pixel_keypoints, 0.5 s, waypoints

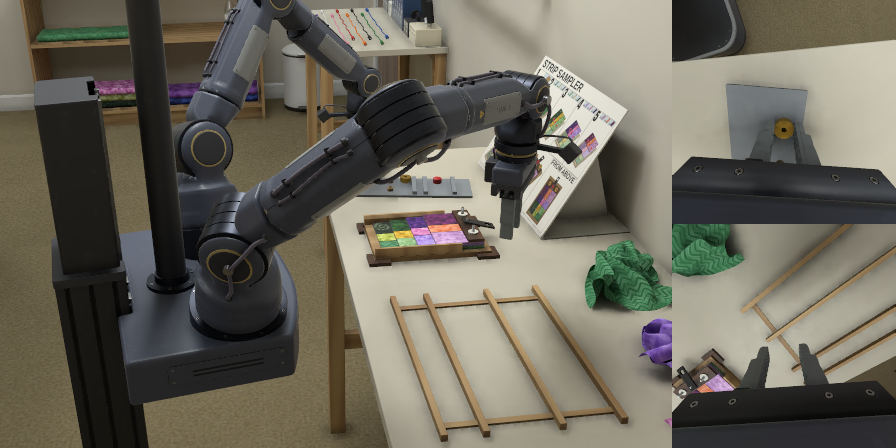R 287 3 1403, 2 90 43, -41 40 -82, 37. L 59 -118 1981, 1 90 43, 6 -43 90, 24. Base. Camera 1629, -1 -90 -43

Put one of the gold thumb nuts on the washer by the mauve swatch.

R677400500 L525325489526395488525404491
